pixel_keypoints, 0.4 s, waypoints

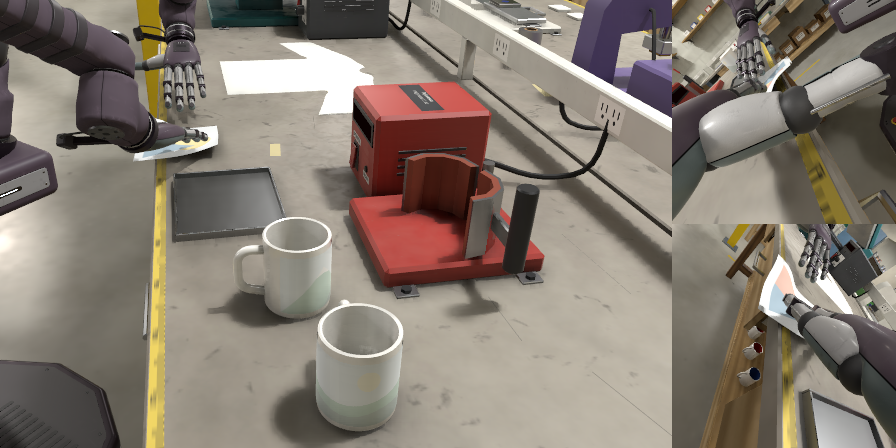R -283 -55 1091, 13 76 64, 5 -65 76, 32, tips 61 118 82, 27 160 110, 4 170 117, -18 161 111, -42 136 96. L -335 -240 1396, 5 96 27, -17 -26 95, 114, tips 139 3 33, 27 -159 109, 5 -171 116, -18 -158 116, -41 -136 96. Camera 1366, 3 -86 -50

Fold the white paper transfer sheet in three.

R245339519261431540266393533t500500500i500500500m500500500r500500500l500500500 L334224402343319403339321391t500500500i500499500r500496495l500499499
